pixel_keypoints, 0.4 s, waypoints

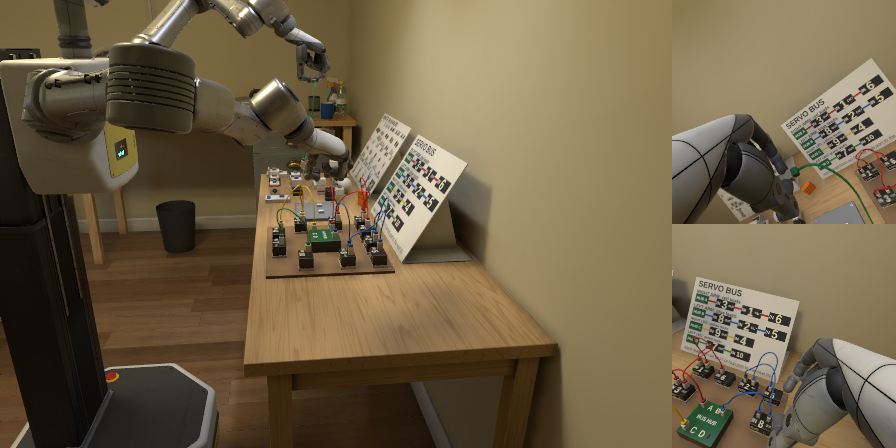R -21 -102 1078, -6 70 71, 99 -3 12, 16, tips 16 28 123, 17 74 124, 6 47 80, -11 43 71. L -66 -408 1348, 3 89 46, -96 15 -22, 0, tips 18 -39 122, 19 -62 122, 7 -48 67, -11 -46 60. Base. Camera 1285, 1 -94 -35

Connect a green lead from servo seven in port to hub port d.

R491367519482432517495432517t500500500i500500500m500500499r500500500 L477198463476268465479268463t502482492i503517491m500500501r500500500 B500500500
